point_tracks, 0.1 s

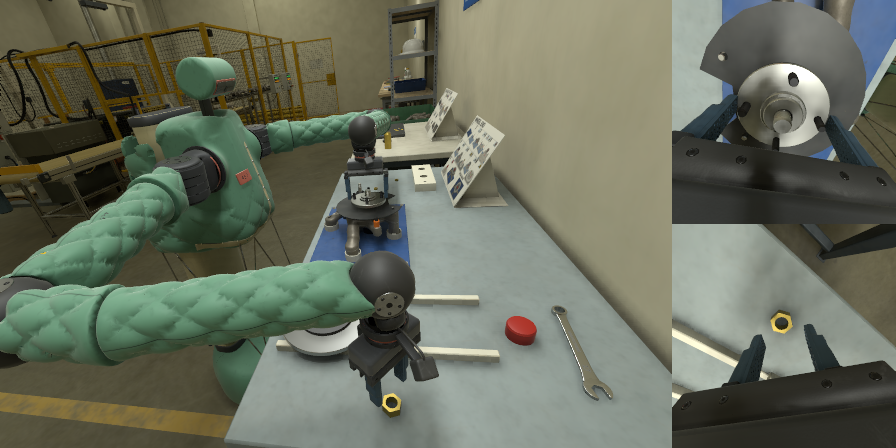R 86 263 497, 12 88 46, -75 38 -53, 50. L 105 -98 1011, 12 89 45, -98 3 20, 110. Base. Camera 535, -12 -88 -45
0: (383.7, 330.8, 0.442)
1: (401.0, 369.8, 0.516)
2: (372.8, 398.1, 0.479)
10: (363.9, 158.3, 0.957)
11: (347.3, 194.6, 1.024)
12: (386.3, 192.7, 0.998)
base: (0.000, 0.000, 0.000)

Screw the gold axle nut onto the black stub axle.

0: (384.8, 333.1, 0.445)
1: (401.8, 371.6, 0.518)
2: (373.9, 399.9, 0.481)
10: (363.0, 151.2, 0.947)
11: (346.4, 188.4, 1.014)
12: (385.8, 186.3, 0.988)
